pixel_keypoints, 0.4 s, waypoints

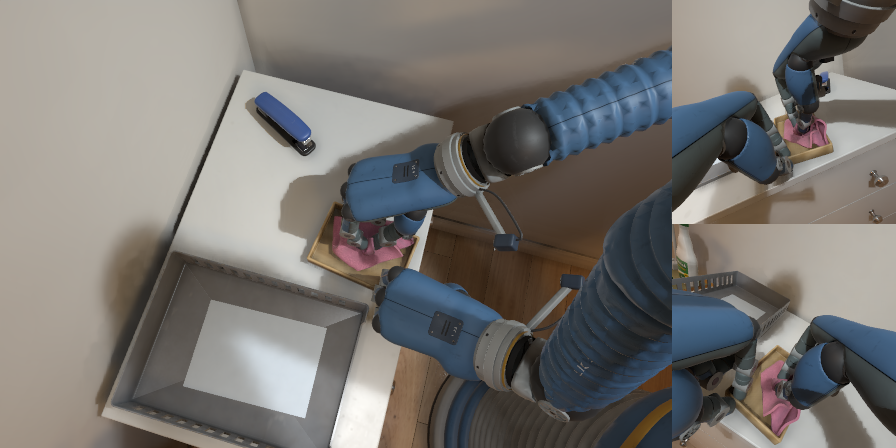R 60 27 810, -9 46 88, -99 -14 -3, 0, tips 26 63 197, 31 89 199, 11 72 102, -18 69 91. L 110 111 791, -12 1 99, 93 36 11, 0, tips 26 -63 197, 30 -89 200, 11 -72 102, -19 -69 90. Camera 817, 0 -31 -95

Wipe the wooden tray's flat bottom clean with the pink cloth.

R532441519527497516516493517t502509497i501492497m500500500r500500500 L584610500t501492498i502510497m500500500r500500500
